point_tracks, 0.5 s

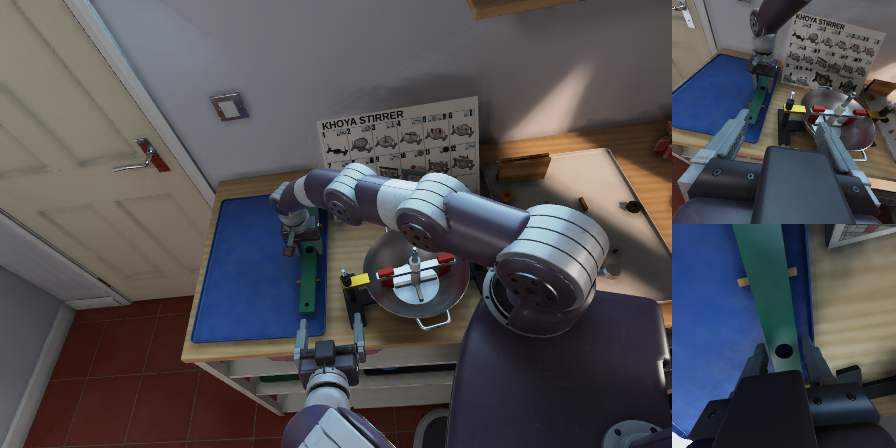R -74 70 1093, 18 58 80, 98 -11 -15, 50. L -9 194 749, 2 -51 86, 98 -14 -11, 94. Base. Camera 937, -18 -57 -80
0: (297.4, 223.4, 0.997)
1: (296.4, 249.3, 1.098)
2: (320.6, 246.8, 1.088)
10: (327.7, 377.8, 0.646)
11: (359.6, 321.0, 0.742)
12: (301.2, 327.8, 0.755)
base: (0.000, 0.000, 0.000)

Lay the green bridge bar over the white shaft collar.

0: (297.7, 225.0, 1.003)
1: (296.5, 250.5, 1.104)
2: (320.7, 248.2, 1.094)
